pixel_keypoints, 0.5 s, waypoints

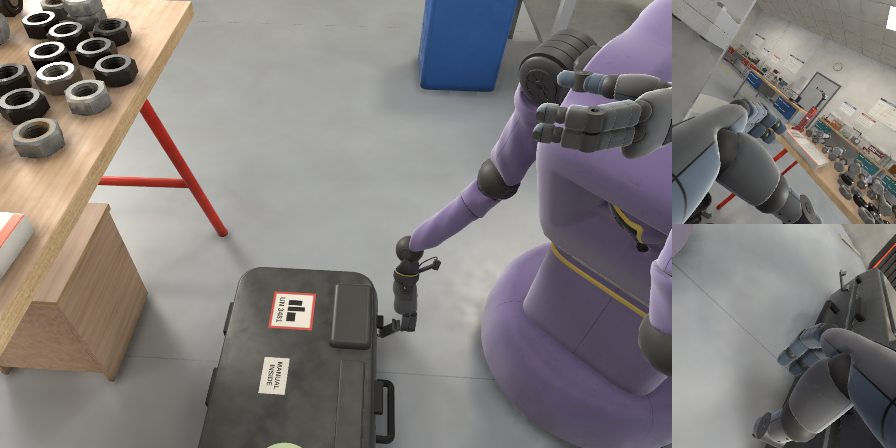R 188 246 1366, -4 57 82, -7 82 -57, 59, tips 17 3 106, 26 78 106, 7 78 106. L 214 -118 481, -88 -23 42, 47 -58 67, 83, tips 17 11 104, 26 -92 107, 7 -92 107. Camera 1296, 0 -68 -74

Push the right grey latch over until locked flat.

R566592483558605483558641486t500500500i500499500m500499500 L864340500i500500500m500500500
